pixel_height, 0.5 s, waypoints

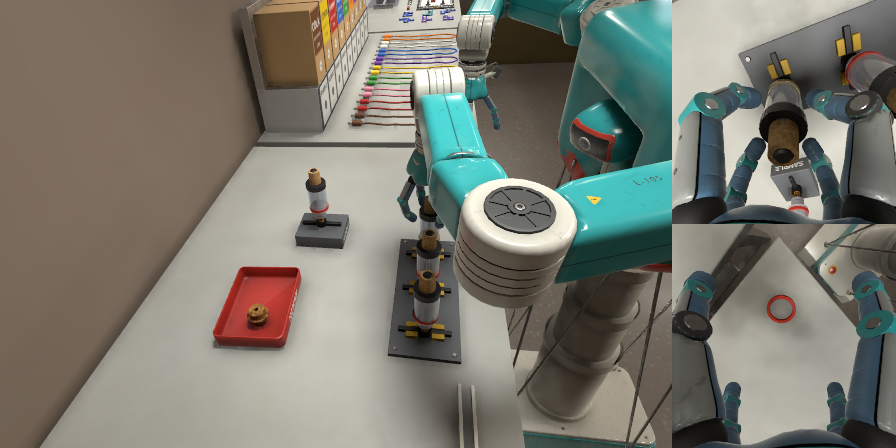R 273 468 927, 0 100 0, -20 0 -98, 126, tips 0 -73 123, 72 0 123, 0 72 123, -72 0 123. L 123 447 569, 1 100 0, 25 0 -97, 52, tips 0 33 123, 33 0 123, 0 -33 123, -33 0 123. Base. Camera 564, -6 63 78, 99 10 0

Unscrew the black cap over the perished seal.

L430210117500500500466t500470488i460500481m500540481r539500482 B500500500
